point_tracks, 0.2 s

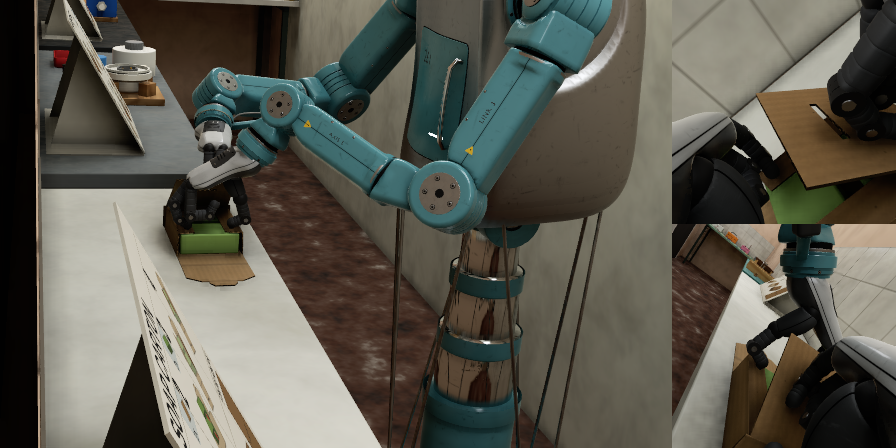R -191 -40 1725, 0 100 -8, -1 -8 -100, 21, tips 17 22 107, 17 72 108, 6 44 74. L -193 8 1625, -10 92 38, 96 -1 28, 34, tips 17 -12 109, 15 -80 111, 6 -43 75. Camera 549, 8 -95 -30
0: (217.4, 124.8, 1.735)
1: (218.4, 199.6, 1.746)
2: (215.3, 197.1, 1.705)
3: (0.017, 0.022, 0.107)
4: (0.017, 0.072, 0.108)
5: (0.006, 0.044, 0.074)
10: (212.4, 153.7, 1.579)
11: (225.7, 228.1, 1.632)
12: (190.2, 228.6, 1.617)
13: (0.017, -0.012, 0.109)
14: (0.015, -0.080, 0.111)
15: (0.006, -0.043, 0.075)

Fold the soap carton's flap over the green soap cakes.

0: (221.2, 131.7, 1.732)
1: (214.7, 206.2, 1.743)
2: (214.8, 204.2, 1.703)
3: (0.017, 0.022, 0.106)
4: (0.017, 0.073, 0.108)
5: (0.006, 0.044, 0.075)
10: (212.4, 155.7, 1.580)
11: (226.3, 230.0, 1.633)
12: (190.1, 230.7, 1.617)
13: (0.018, -0.012, 0.109)
14: (0.015, -0.081, 0.112)
